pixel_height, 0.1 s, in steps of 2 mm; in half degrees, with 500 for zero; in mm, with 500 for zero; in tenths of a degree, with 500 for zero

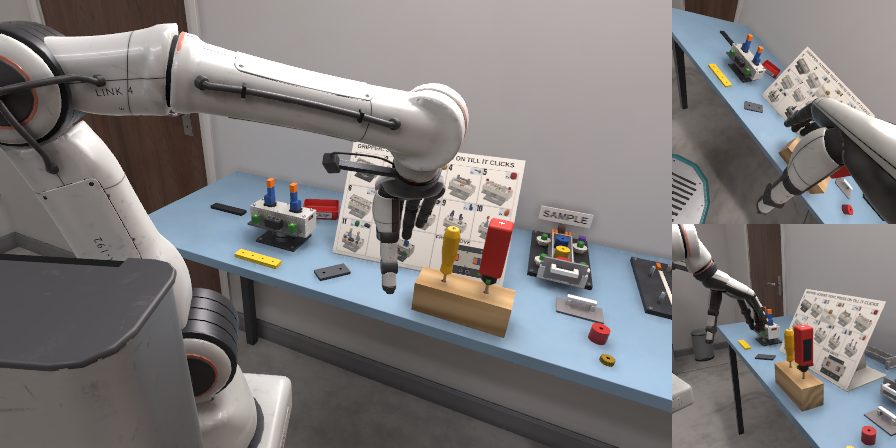R 97 378 619, 0 100 0, 8 0 100, 136, tips 21 -16 175, 30 148 177, 6 149 178, -18 150 173, -40 147 146. Base. Camera 1391, 1 46 89, 100 -2 0

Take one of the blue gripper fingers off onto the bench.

R386263497500500500500t500500500 B500500500
